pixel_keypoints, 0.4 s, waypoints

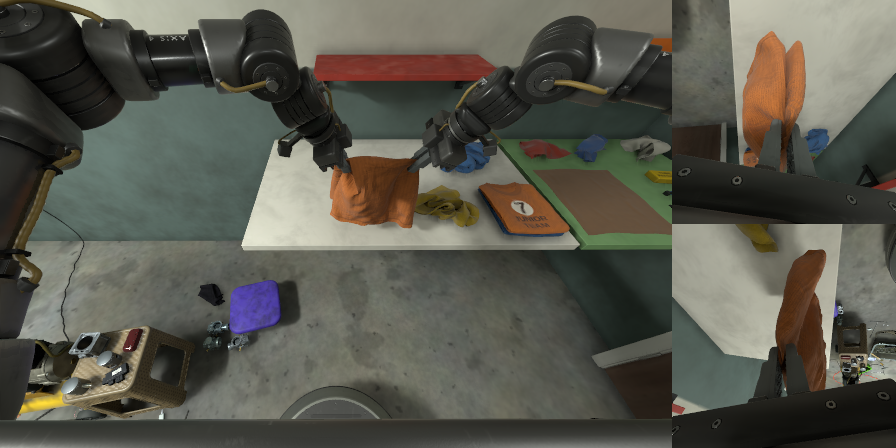R 186 -142 577, -41 31 86, 1 94 -34, 7. L 24 -140 571, 40 31 86, -1 -94 34, 9. Base. Head 0 49. Camera 1393, 0 -66 -75

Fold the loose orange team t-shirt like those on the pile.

R625328437580384443581394444 L484328442509383447509394448 B500500500
